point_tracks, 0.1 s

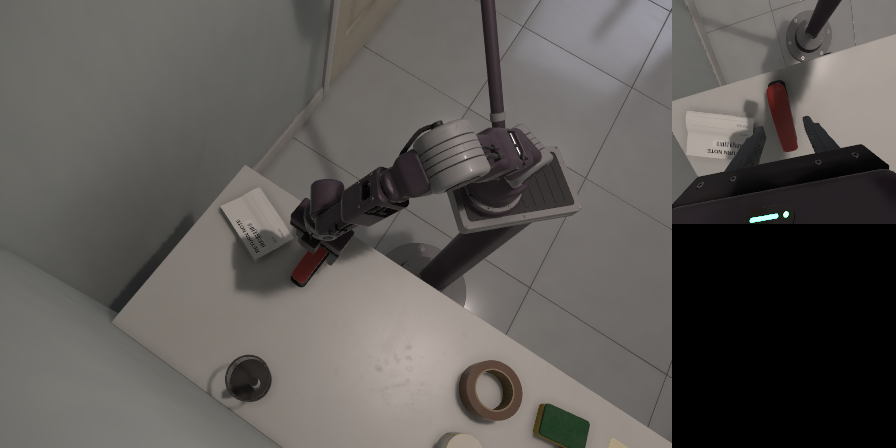R -37 49 1006, -10 35 93, 80 58 -13, 64. Camera 1844, 9 -35 -93
0: (321.1, 226.9, 0.894)
1: (300.8, 235.0, 1.011)
2: (333.5, 258.9, 1.000)

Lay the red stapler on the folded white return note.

0: (320.8, 228.4, 0.901)
1: (300.6, 236.2, 1.019)
2: (333.1, 260.0, 1.008)
